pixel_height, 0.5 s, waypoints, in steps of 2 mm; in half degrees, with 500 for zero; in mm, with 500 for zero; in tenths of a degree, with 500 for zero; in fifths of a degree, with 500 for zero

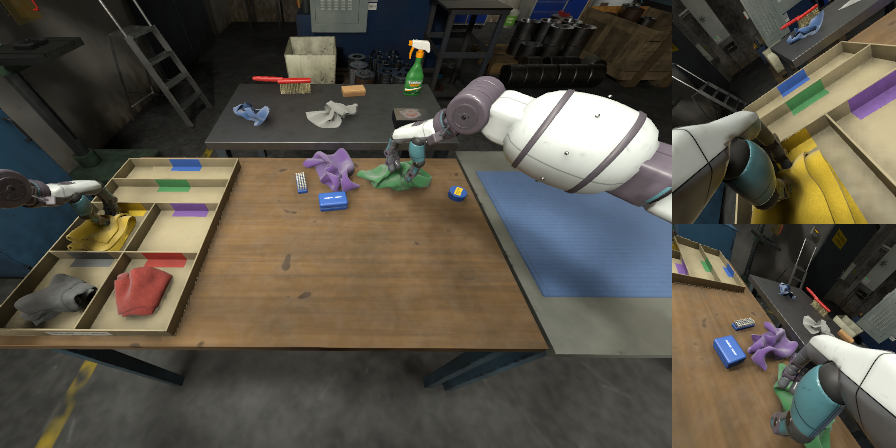R 184 453 572, -1 100 0, -57 -1 82, 38, tips 21 29 153, 30 87 155, 5 87 154. L -684 573 501, 0 100 0, 0 0 -100, 10, tips 17 -44 152, 30 -74 155, 6 -75 155. Base. Head 0 50. Camera 1409, 0 77 64, 100 0 0

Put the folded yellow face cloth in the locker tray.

R400169478500500500501t500500500i500500500m500500500 L104216423500500500529t507518501i499486500m500488499 E499500
